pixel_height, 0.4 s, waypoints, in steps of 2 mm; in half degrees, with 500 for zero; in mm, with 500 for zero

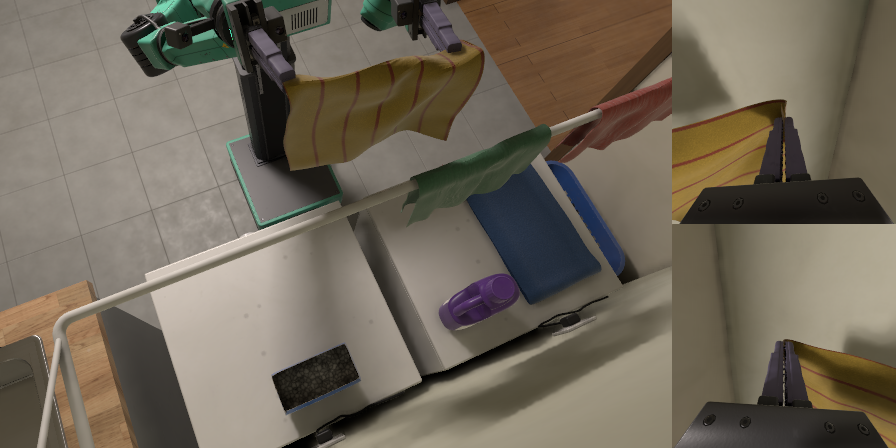R -29 454 331, 41 -39 -82, 16 92 -36, 2. L 169 494 410, 17 -36 -92, -14 -93 34, 3. Camera 2245, 5 94 34, 100 -6 0

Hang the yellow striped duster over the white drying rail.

R310122899492500496498 L480092878497499499497
